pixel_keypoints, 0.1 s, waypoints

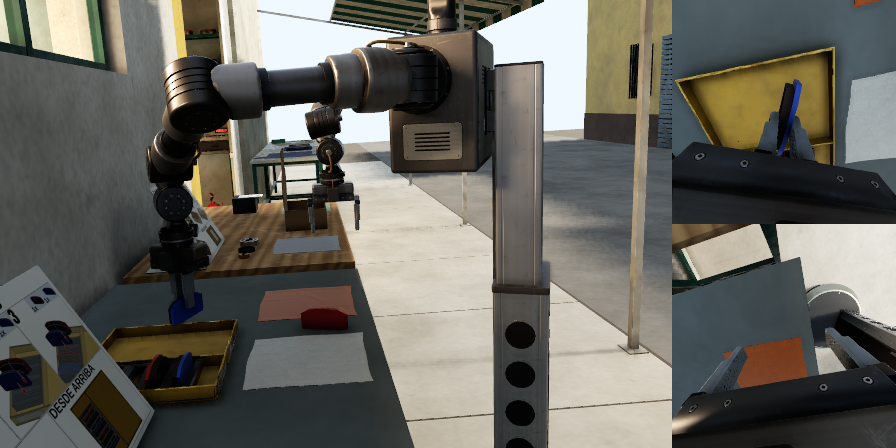R -2 8 1636, 6 98 20, 100 -6 2, 110. L -313 160 1228, 6 98 20, 93 2 -36, 16. Base. Camera 480, -6 -98 -20

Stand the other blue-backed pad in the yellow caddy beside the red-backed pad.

R496438500475505500522501501 L327539456339626460329627454 B501500500
